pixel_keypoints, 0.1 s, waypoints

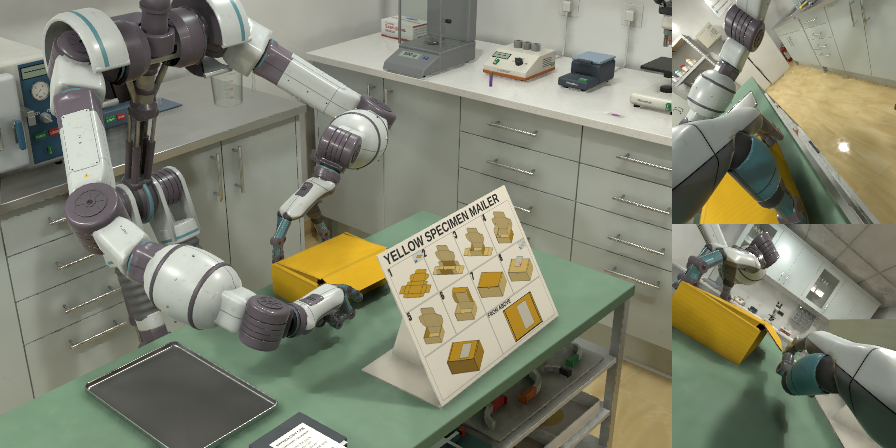R 13 217 1917, 42 58 70, 58 -76 28, 0, tips 44 96 117, 40 136 149, 8 50 80. L -77 58 2147, 9 93 35, 79 -28 55, 119, tips 21 13 152, 30 -127 154, 6 -128 154. Base. Camera 1905, -2 -91 -42

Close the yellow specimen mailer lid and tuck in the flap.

R476611503499661503505649503t500500500i500500500m500500500 L461463500490523500442549500t500499501i500499500m500500500 B500500500
